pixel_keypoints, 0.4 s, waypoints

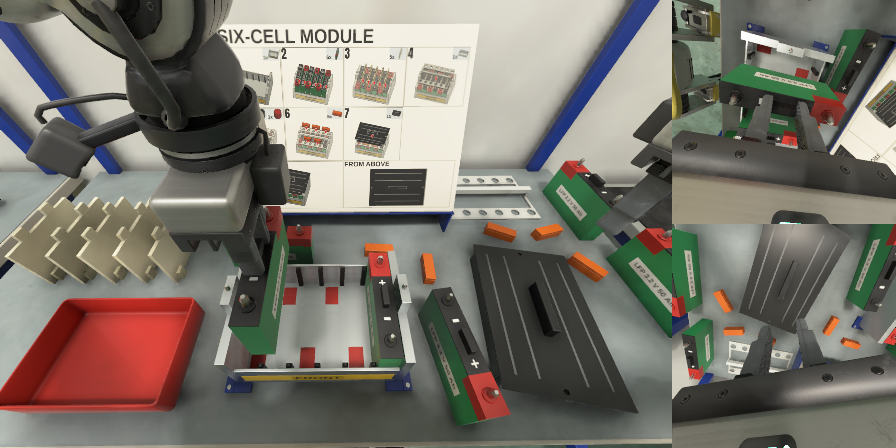R 320 -10 295, 0 66 75, -89 35 -31, 30. L -83 26 274, 0 66 75, -1 -75 66, 28. Base. Head 0 49. Camera 431, 0 -66 -75

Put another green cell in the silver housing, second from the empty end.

R887326497798474498773497498 L392424579428545520424568587 B499500500 E498499
